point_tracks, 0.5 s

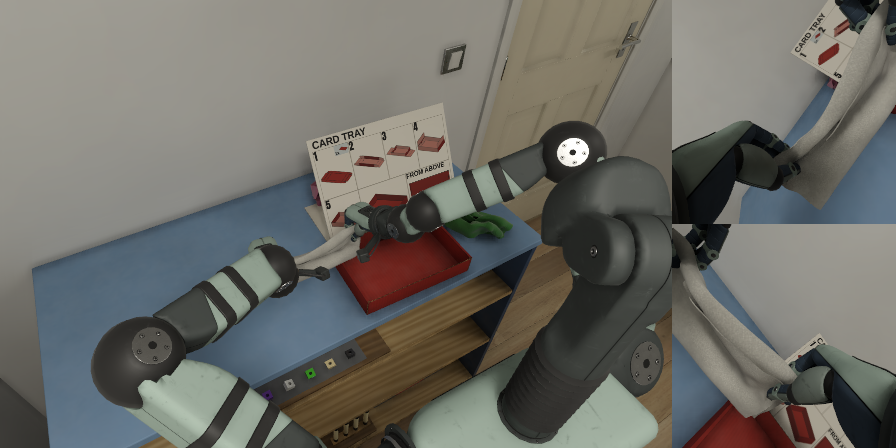R 35 23 976, -16 52 84, -55 -75 36, 0, tips 12 32 106, 19 42 106, 4 46 107, -11 39 103. L -134 86 912, -10 49 86, 34 83 -44, 3, tips 13 -32 104, 17 -47 105, 4 -47 104, -11 -44 102. Base. Camera 911, 0 -71 -71
0: (362.6, 202.8, 0.875)
1: (353.5, 237.0, 0.972)
2: (348.4, 230.1, 0.979)
3: (0.012, 0.032, 0.106)
4: (0.019, 0.042, 0.106)
5: (0.004, 0.046, 0.107)
6: (-0.011, 0.039, 0.103)
10: (267.8, 237.8, 0.808)
11: (270.9, 270.1, 0.907)
12: (267.8, 260.3, 0.917)
13: (0.013, -0.032, 0.104)
14: (0.017, -0.047, 0.105)
15: (0.004, -0.047, 0.104)
16: (-0.011, -0.044, 0.102)
base: (0.000, 0.000, 0.000)

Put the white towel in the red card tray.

0: (362.5, 202.9, 0.874)
1: (353.5, 237.1, 0.971)
2: (348.4, 230.1, 0.978)
3: (0.015, 0.062, 0.093)
4: (0.016, 0.026, 0.098)
5: (0.004, 0.035, 0.101)
6: (-0.010, 0.039, 0.103)
10: (267.8, 237.9, 0.807)
11: (270.7, 269.5, 0.907)
12: (268.0, 260.9, 0.915)
13: (0.015, -0.051, 0.095)
14: (0.017, -0.034, 0.100)
15: (0.004, -0.043, 0.102)
16: (-0.011, -0.042, 0.102)
base: (0.048, -0.111, 0.005)
